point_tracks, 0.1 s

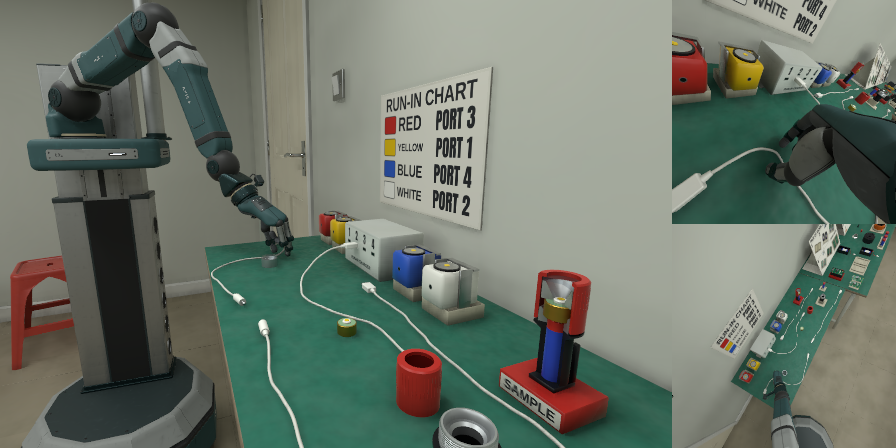R -133 60 890, 17 91 39, 77 12 -62, 18, tips 15 24 124, 15 70 125, 6 44 73. Base. Camera 1060, -1 -98 -21
0: (267.6, 201.6, 0.844)
1: (274.0, 246.9, 0.902)
2: (284.8, 249.6, 0.878)
3: (0.015, 0.024, 0.124)
4: (0.015, 0.070, 0.125)
5: (0.006, 0.044, 0.073)
base: (0.000, 0.000, 0.000)

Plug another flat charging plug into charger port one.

0: (269.4, 189.2, 0.843)
1: (273.7, 236.2, 0.897)
2: (284.9, 238.3, 0.875)
4: (0.015, 0.069, 0.125)
5: (0.006, 0.043, 0.074)
